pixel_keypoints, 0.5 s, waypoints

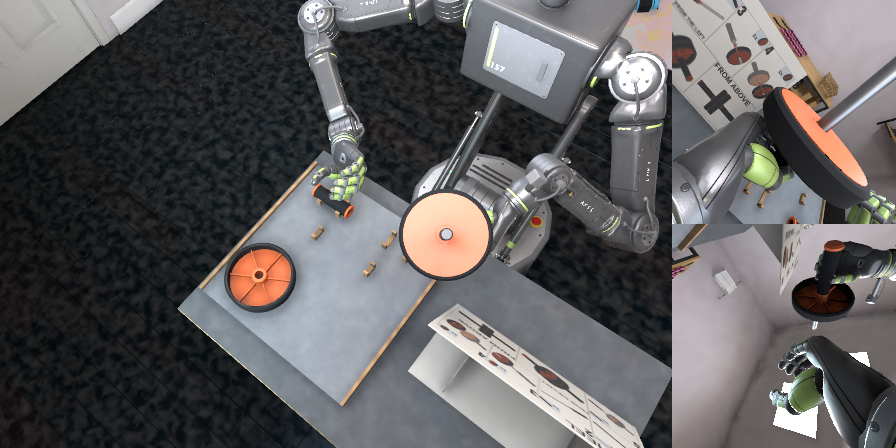R -21 -75 1029, -61 38 -69, 77 49 -41, 33, tips 15 23 124, 21 71 125, 3 71 125, -12 72 121, -28 73 109. L 216 21 1008, -94 6 32, -4 -100 7, 26, tips 14 -26 124, 20 -67 125, 3 -67 125, -13 -66 122, -28 -63 109. Base. Camera 1156, -8 -44 -89

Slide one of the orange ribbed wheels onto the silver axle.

R512401466462444523475459515t500500500i500500500m500500500r500500500l500500500 L686509531622512523624533518t502469488i500520493m502510496r500504498l500500500 B500500500
